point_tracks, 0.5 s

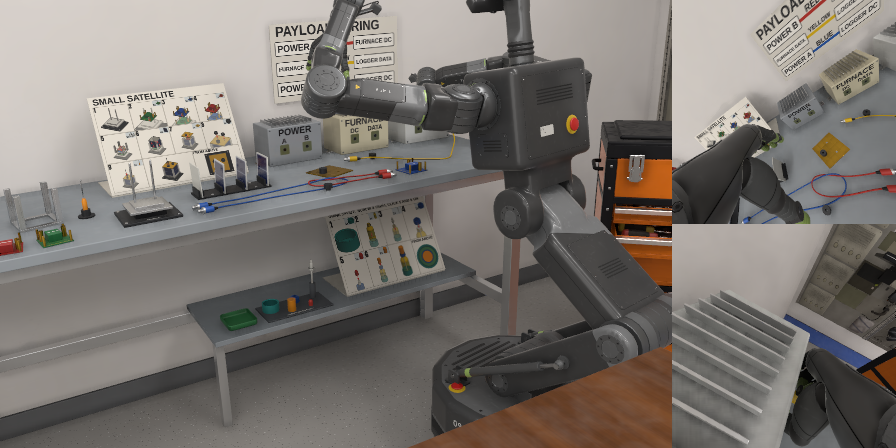R 370 -341 2442, -10 86 51, 87 -17 46, 4, tips 16 33 106, 18 58 108, 6 45 62, -10 44 56, -22 42 51. L -7 -411 1862, 5 94 33, 59 24 -77, 96, tips 15 12 123, 21 -106 124, 4 -106 125, -13 -107 122, -28 -104 102. Base. Camera 1341, -4 -94 -33
0: (443.7, 96.7, 2.381)
1: (435.0, 128.7, 2.437)
2: (440.2, 128.0, 2.447)
3: (0.016, 0.033, 0.106)
4: (0.018, 0.058, 0.108)
5: (0.006, 0.045, 0.062)
6: (-0.010, 0.044, 0.056)
7: (-0.022, 0.042, 0.051)
10: (330.5, 28.1, 1.822)
11: (345.4, 74.9, 1.817)
12: (320.4, 71.9, 1.906)
13: (0.015, 0.012, 0.123)
14: (0.021, -0.106, 0.124)
15: (0.004, -0.106, 0.125)
16: (-0.013, -0.107, 0.122)
17: (-0.028, -0.104, 0.102)
base: (0.000, 0.000, 0.000)

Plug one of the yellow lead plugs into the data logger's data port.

0: (444.2, 96.8, 2.380)
1: (435.8, 128.8, 2.436)
2: (440.2, 128.2, 2.446)
3: (0.019, 0.049, 0.097)
4: (0.022, 0.040, 0.096)
5: (0.007, 0.045, 0.062)
6: (-0.010, 0.044, 0.055)
10: (330.2, 28.2, 1.823)
11: (345.2, 75.1, 1.818)
12: (320.2, 72.0, 1.907)
